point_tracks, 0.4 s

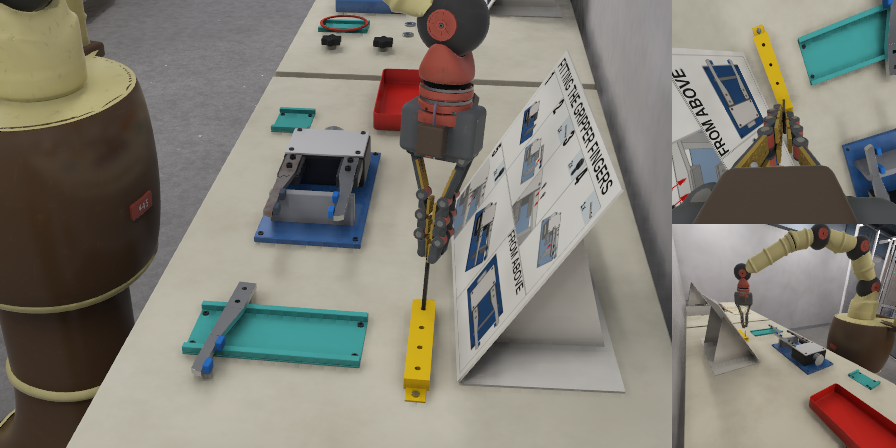R 120 24 1125, -5 92 39, -90 -20 38, 4. Base. Camera 691, -1 -86 -50
0: (439.4, 150.9, 1.079)
1: (439.6, 243.9, 1.121)
2: (421.6, 239.8, 1.130)
base: (0.000, 0.000, 0.000)

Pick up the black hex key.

0: (440.0, 137.5, 1.073)
1: (438.8, 231.2, 1.115)
2: (423.7, 227.9, 1.123)
